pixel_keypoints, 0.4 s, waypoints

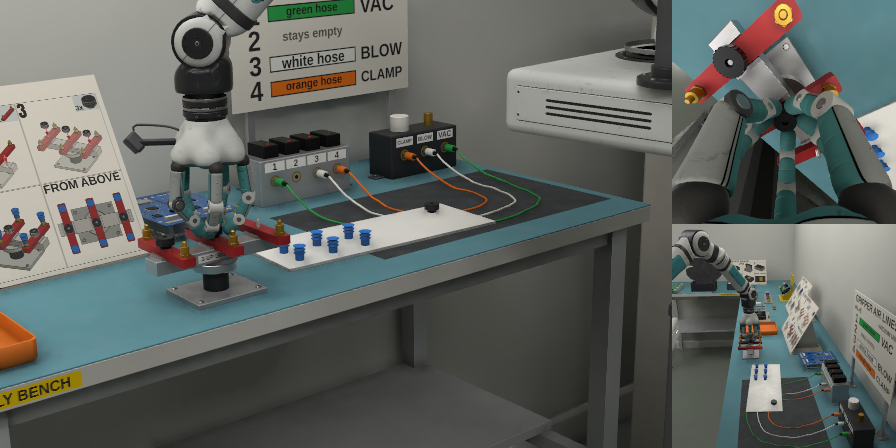R -169 2 1526, 2 96 28, 80 -18 57, 24, tips 0 -17 146, 17 -8 147, 16 13 147, -9 20 147, -14 -12 145. Camera 1399, -3 -96 -28

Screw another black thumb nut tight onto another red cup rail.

R375345500363479498397469502t500493500i508501499m499507499r496501499l491504501
